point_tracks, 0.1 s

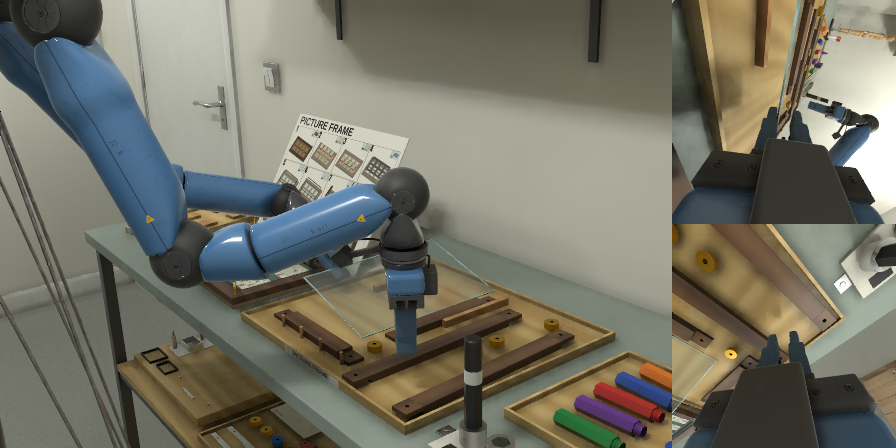R 102 171 1168, 5 95 31, -2 31 -95, 17. L 11 80 1509, 52 56 -64, 15 -80 -58, 21. Base. Camera 1470, -5 -95 -31
0: (402.9, 263.9, 1.131)
1: (404.1, 335.1, 1.186)
2: (405.8, 346.6, 1.151)
10: (309.0, 229.3, 1.586)
11: (342.7, 257.2, 1.497)
12: (339.5, 273.8, 1.521)
base: (0.000, 0.000, 0.000)

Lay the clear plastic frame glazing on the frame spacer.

0: (402.8, 263.8, 1.131)
1: (404.0, 335.1, 1.186)
2: (405.7, 346.6, 1.150)
10: (309.1, 229.1, 1.586)
11: (342.4, 259.2, 1.500)
12: (340.1, 271.3, 1.518)
